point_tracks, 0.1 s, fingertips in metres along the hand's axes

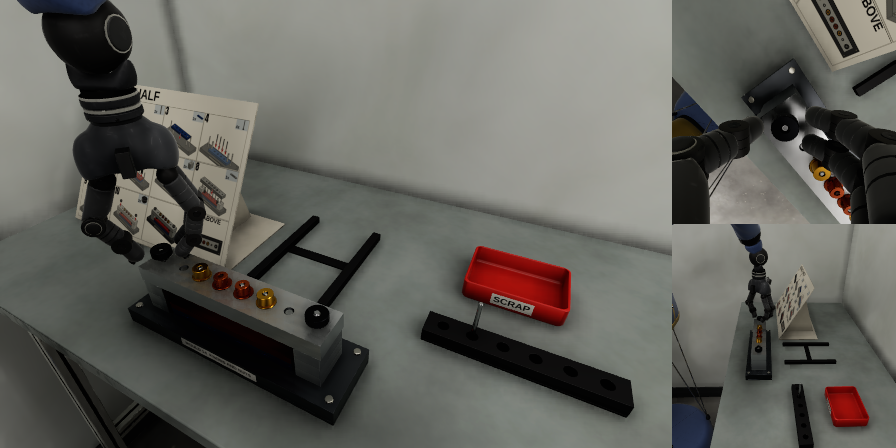R -249 27 529, 1 84 54, 92 -22 32, 39, tips 0 -31 177, 15 30 178, -15 30 178. Base. Camera 435, -1 -84 -54
0: (130.9, 162.7, 0.464)
1: (133.9, 247.5, 0.520)
2: (179.0, 237.6, 0.538)
3 thumb: (0.000, -0.031, 0.177)
4 index: (0.015, 0.030, 0.178)
5 middle: (-0.015, 0.030, 0.178)
base: (0.000, 0.000, 0.000)

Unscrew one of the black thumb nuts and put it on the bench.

0: (131.1, 162.3, 0.465)
1: (136.3, 241.7, 0.531)
2: (177.6, 242.2, 0.529)
3 thumb: (0.000, -0.032, 0.177)
5 middle: (-0.015, 0.029, 0.178)
